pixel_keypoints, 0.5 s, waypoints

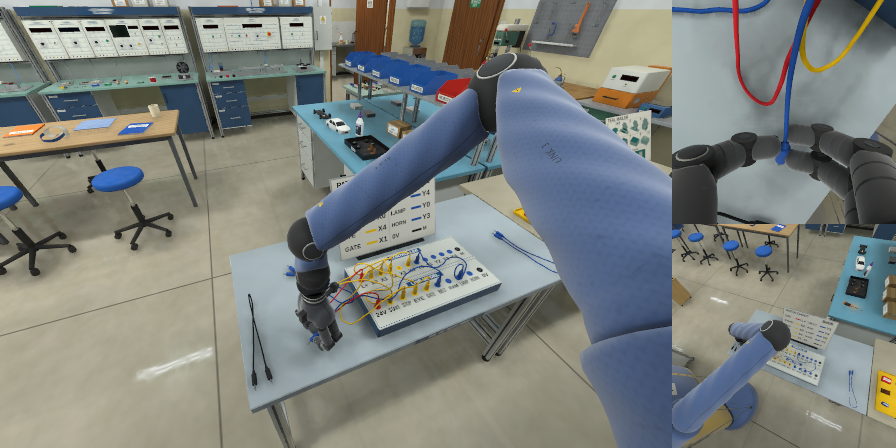R -51 314 773, 0 78 62, 73 43 -54, 3, tips 0 -14 158, 15 9 159, -15 12 160. Base. Head -2 38. Camera 751, 0 -78 -62

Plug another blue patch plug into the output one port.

R481598436482636442484643444t500513493i500490495m500488494 B500500500
